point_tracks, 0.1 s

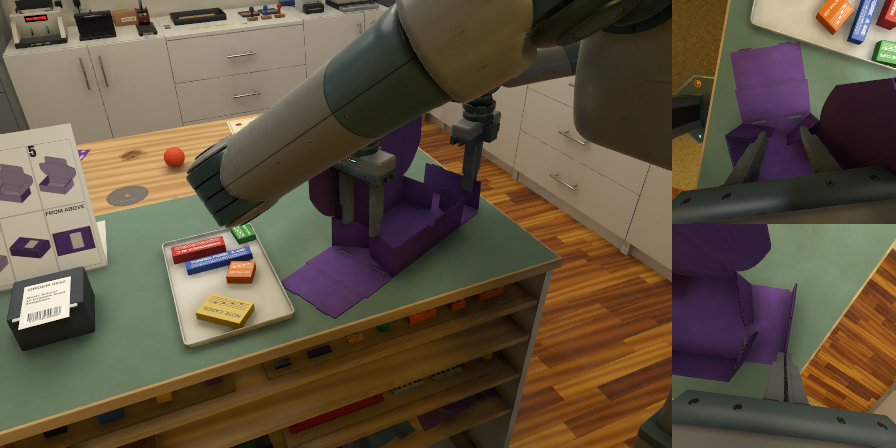R 311 -92 1218, 3 84 54, 69 -41 59, 2. L 51 -1 1056, 2 83 56, -73 -37 58, 60. Base. Camera 662, -3 -84 -55
0: (474.0, 135.8, 1.152)
1: (465.5, 185.3, 1.211)
2: (470.6, 181.8, 1.224)
10: (360.4, 169.9, 0.988)
11: (345.6, 215.2, 1.079)
12: (375.3, 229.8, 1.032)
base: (0.000, 0.000, 0.000)

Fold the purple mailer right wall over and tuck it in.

0: (473.2, 136.7, 1.154)
1: (465.1, 185.9, 1.213)
2: (469.8, 182.7, 1.225)
10: (360.8, 175.7, 0.994)
11: (347.0, 221.3, 1.083)
12: (376.7, 235.4, 1.035)
